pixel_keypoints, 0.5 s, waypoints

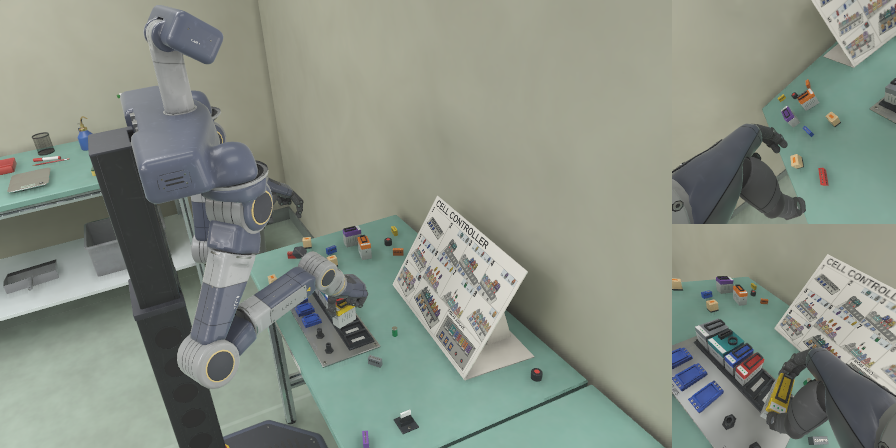R 19 210 1423, -9 76 64, 77 -36 53, 50, tips 15 14 124, 23 79 125, 6 79 125, -10 43 56, -22 42 51. L -164 -25 1794, 9 87 49, -95 22 -22, 74, tips 15 -2 124, 24 -91 125, 6 -91 125, -10 -40 66, -21 -40 59. Base. Camera 986, -9 -87 -49

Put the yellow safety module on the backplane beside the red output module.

R509570540499620548518611533t501524495i499487498m500488497r500500500l501499501 L443437500433493499463481500t500501500i500500500m500500500r500500499l500500500 B499501500
